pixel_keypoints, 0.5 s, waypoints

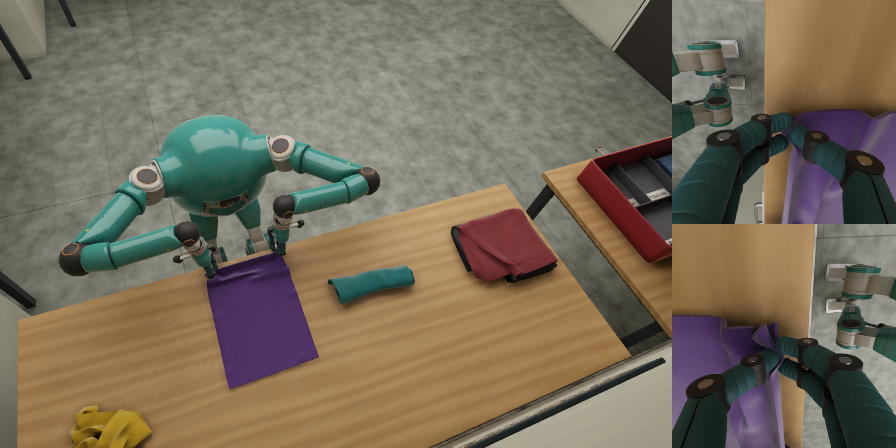R -413 146 1426, 5 50 86, -38 -79 48, 0, tips 0 -13 145, 12 1 145, -12 1 147. L -205 84 1486, -21 58 79, 38 79 -49, 0, tips 0 13 144, 12 -1 146, -12 -3 146. Base. Camera 2130, 8 -55 -83

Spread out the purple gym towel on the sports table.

R363531509374558511373550510t500513495i500492497m500489495 L442497509438528510436521510t500490496i500508496m500509495
